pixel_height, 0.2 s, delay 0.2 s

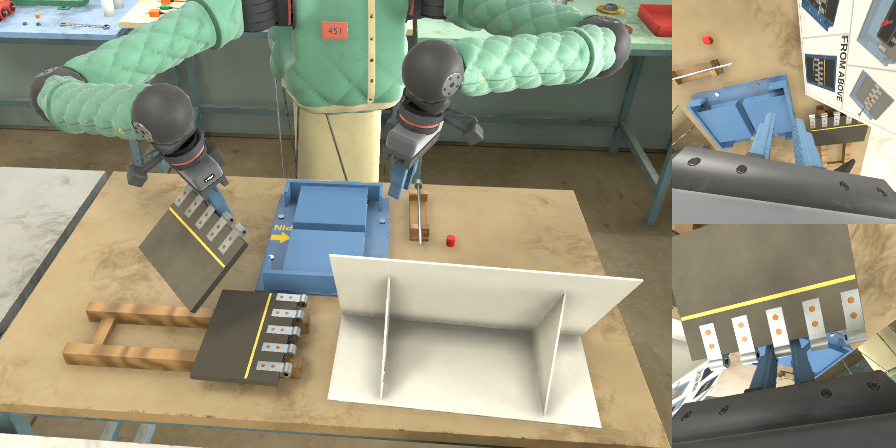R -201 630 902, 26 94 22, -60 -2 80, 18. L 103 584 891, -16 98 7, -51 -3 -86, 24. Base. Camera 839, 0 60 80, 100 0 0

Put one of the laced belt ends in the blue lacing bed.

R268184209501450504482 L394201233503474505484 B500500500
